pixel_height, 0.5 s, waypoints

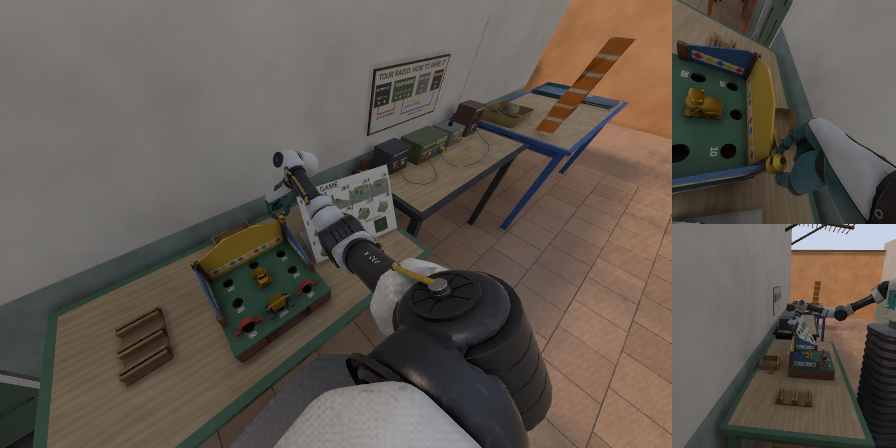R -202 569 594, 0 100 1, -100 0 -7, 10, tips 8 30 125, 23 64 126, 7 45 69, -10 42 62, -22 41 56. Base. Head -46 46. Camera 784, 0 72 69, 100 0 0

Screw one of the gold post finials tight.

R280214214500500500503t510495500i492504500m500500499r500500500l501500499 B500500500
